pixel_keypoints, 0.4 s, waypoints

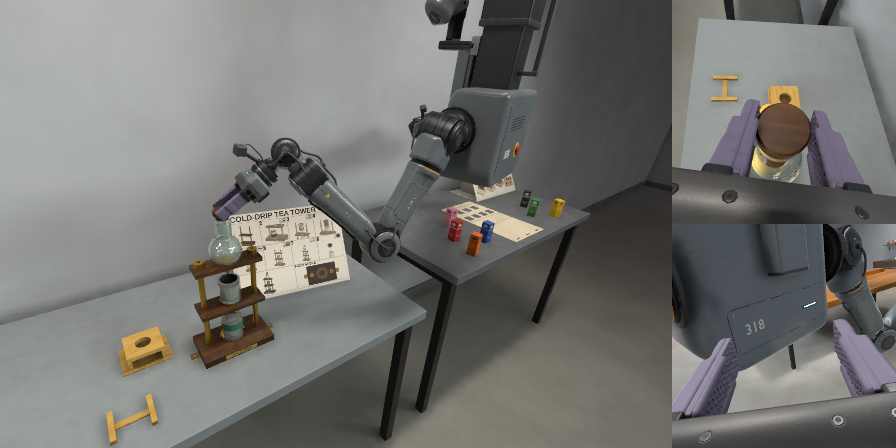R 385 -356 1341, 10 34 -94, -99 -4 -12, 81. L -278 -34 832, -75 66 -5, -41 -41 81, 42. Base. Camera 757, 5 -90 -42

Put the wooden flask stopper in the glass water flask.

R587359500 L423436508384479502387491512 B500500500
